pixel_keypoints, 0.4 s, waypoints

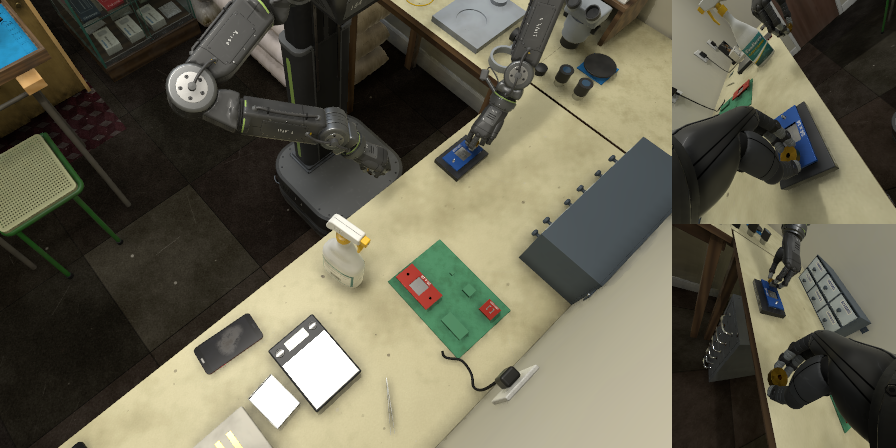R 91 -135 1165, 0 43 90, 100 5 -2, 18, tips 13 22 104, 20 54 105, 5 53 105, -9 36 47, -18 35 43. L 367 -220 1247, 0 43 90, 62 -71 34, 17, tips 14 -23 104, 21 -51 106, 5 -53 105, -8 -35 47, -18 -35 43. Base. Camera 1903, 0 -43 -90

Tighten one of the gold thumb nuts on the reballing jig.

R539375500531417500540418500t502512497i499493498m500496498r500500500l501499501 L649332500640374496633377504t501482495i498510497m499508497r500500500l500500500 B500500500
